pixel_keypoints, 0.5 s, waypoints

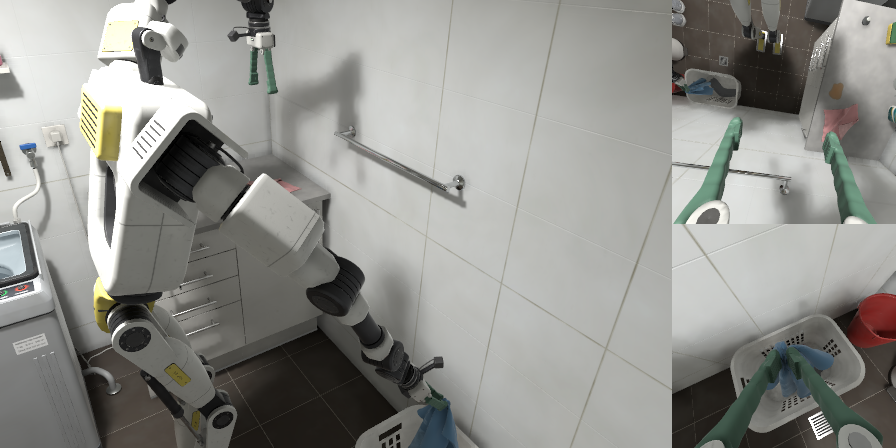R 300 515 1423, 61 59 53, 28 47 -84, 9. L -232 -439 1555, -1 88 48, -54 -41 73, 124. Camera 1776, 1 -88 -48

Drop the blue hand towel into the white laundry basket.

R580737500595746516608780484 L424233500
